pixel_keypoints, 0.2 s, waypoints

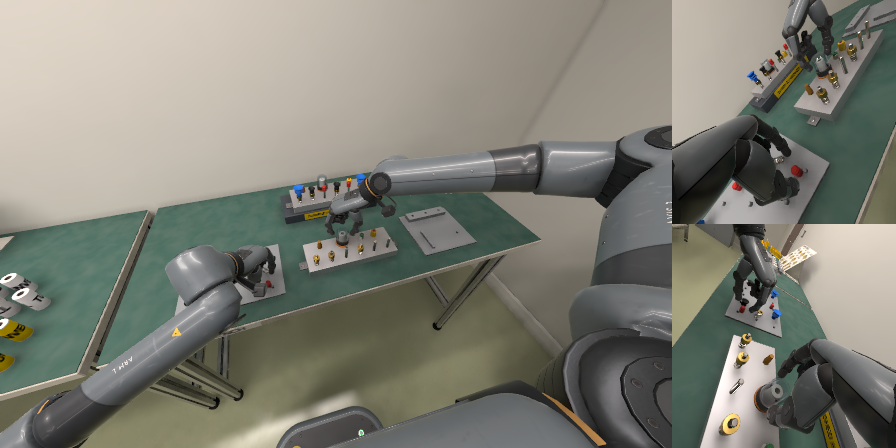R 19 17 638, -3 71 71, -99 -14 9, 25, tips 17 18 123, 26 75 125, 6 43 75, -13 41 67. L -180 134 561, 1 68 73, -15 72 -67, 17, tips 17 -23 124, 26 -70 125, 6 -43 75, -13 -40 66. Base. Head -14 45. Camera 533, 0 -71 -71

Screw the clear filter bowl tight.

R507457502511506507499509491t500500500i500500500m500500500r500500500 L414535500426586505431571496t500500500i500500499m500500500r500500500 B500500500
